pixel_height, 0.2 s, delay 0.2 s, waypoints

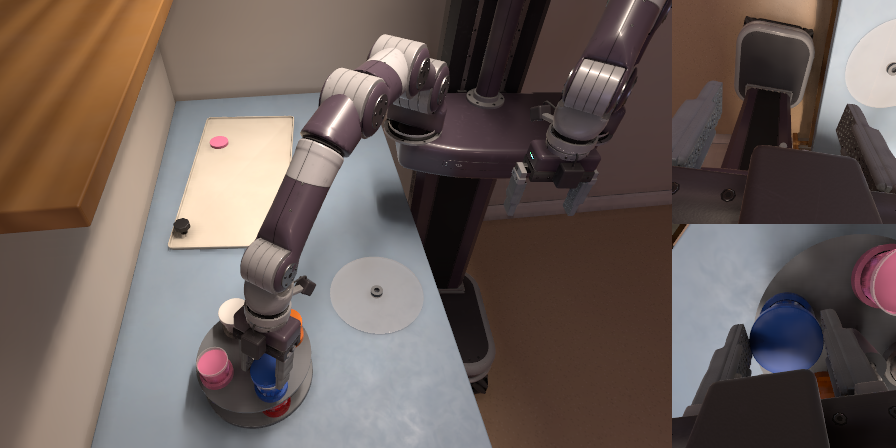R -118 700 344, -11 97 -21, -88 0 47, 58. L 355 530 561, 0 100 0, -100 0 0, 94. Base. Camera 853, 0 72 70, 100 0 0

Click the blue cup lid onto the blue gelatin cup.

R265372141500500500486 L539204323 B499500500
